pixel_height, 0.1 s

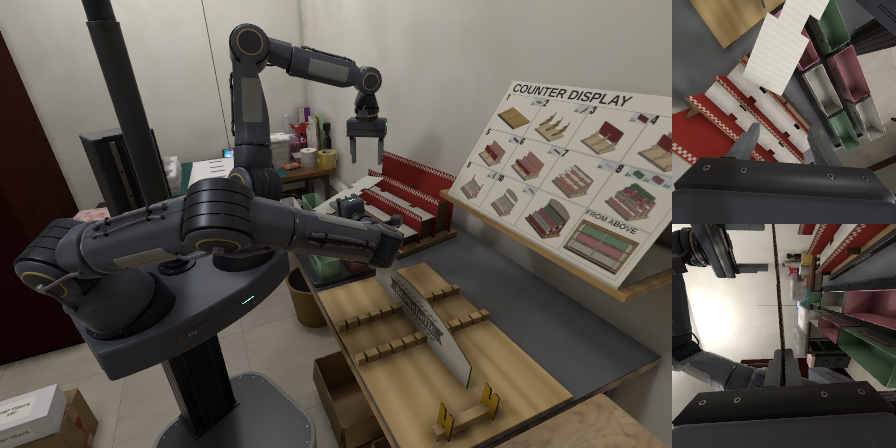R -15 365 767, -41 5 91, 10 100 -1, 3. L 82 322 1003, 0 100 0, -96 0 27, 68. Base. Camera 585, -2 47 88, 100 4 0

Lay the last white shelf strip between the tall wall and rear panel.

R333203222501505510497 L362164262500520500500 B500500500
